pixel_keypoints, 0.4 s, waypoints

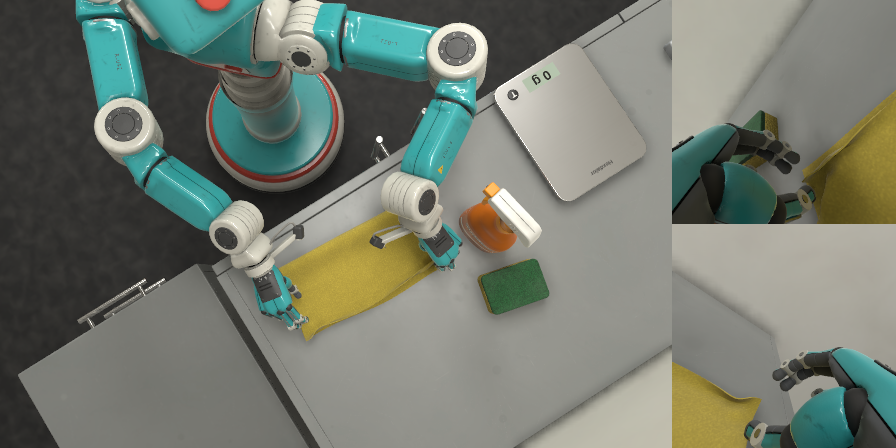R -56 126 940, 42 41 81, 18 84 -52, 32, tips 10 10 82, 16 52 82, 4 52 83, -7 27 43, -14 26 39. L 152 48 965, 5 14 99, -66 -73 14, 17, tips 10 -18 82, 16 -44 83, 4 -44 82, -6 -27 43, -14 -26 39. Camera 1008, 0 -8 -100

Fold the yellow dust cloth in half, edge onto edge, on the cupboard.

R421582500460598502465648499t500499500i500499500m500500500r500500499l500501500 L610543527590534523608562525t500501500i500499500m500500501r500500500l500500500
